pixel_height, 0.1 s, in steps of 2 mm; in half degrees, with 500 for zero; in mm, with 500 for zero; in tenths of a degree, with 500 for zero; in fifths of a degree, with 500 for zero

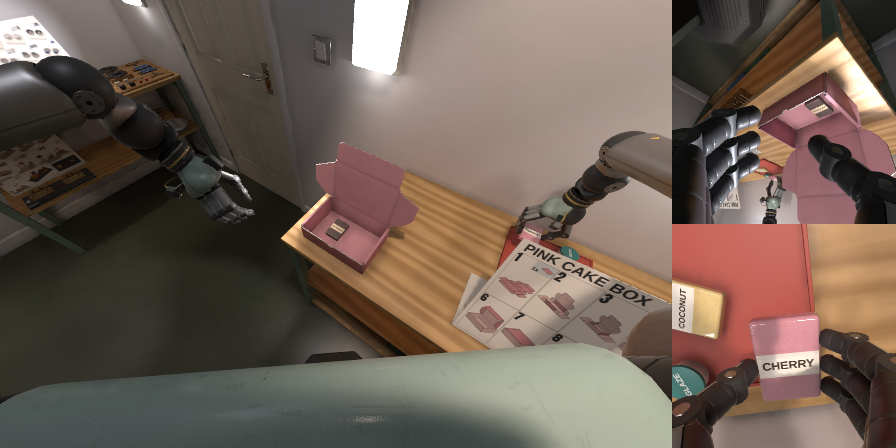R 643 601 404, 0 100 0, -76 0 65, 50, tips 0 -30 145, 23 36 147, 0 37 146, -23 38 147. L -225 413 353, 50 86 -4, -8 9 99, 39, tips 0 30 145, 23 -28 147, 0 -28 146, -23 -28 146. Base. Head -4 54. Camera 1504, 0 81 59, 100 0 0

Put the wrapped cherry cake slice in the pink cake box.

R529230454500499500485t500511498i500492499m500494499r500496500 L242205545500500500501t500500500i500500500m500500500r500500500 B500500500
